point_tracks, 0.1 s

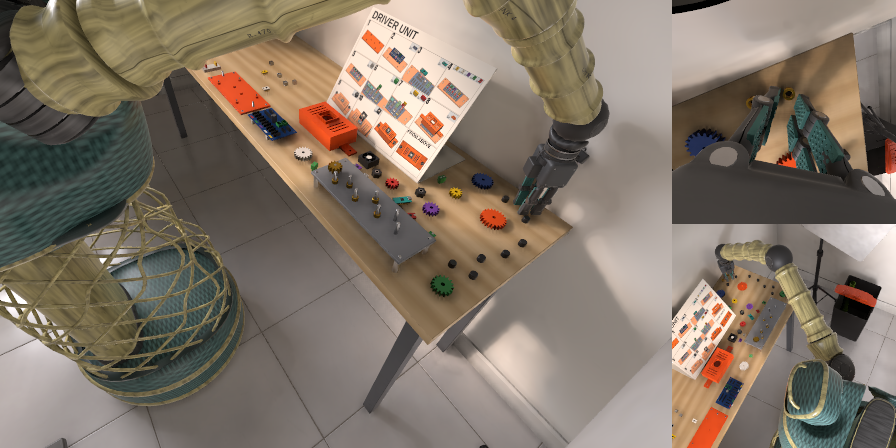R 465 -49 811, 1 66 75, -3 75 -66, 22. Base. Camera 568, 7 -65 -75
0: (551.4, 163.0, 0.721)
1: (525.0, 196.5, 0.825)
2: (531.1, 208.8, 0.798)
base: (0.000, 0.000, 0.000)

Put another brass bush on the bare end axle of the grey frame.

0: (551.2, 163.0, 0.722)
1: (526.4, 199.6, 0.818)
2: (529.3, 205.5, 0.805)
